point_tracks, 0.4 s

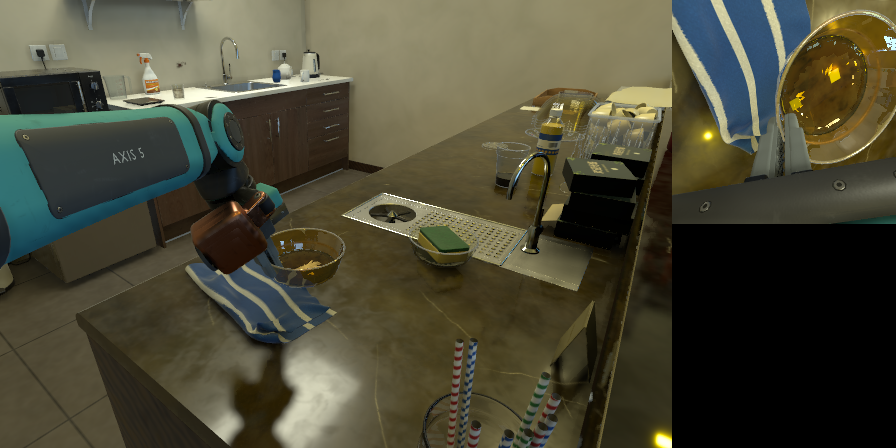R -100 67 630, 30 76 57, 68 -59 43, 4. Camera 424, 0 -90 -44
0: (237.7, 205.1, 0.562)
1: (265.2, 270.6, 0.625)
2: (276.8, 260.8, 0.636)

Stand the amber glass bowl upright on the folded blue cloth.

0: (188.4, 208.1, 0.575)
1: (221.4, 270.7, 0.641)
2: (231.3, 262.7, 0.649)
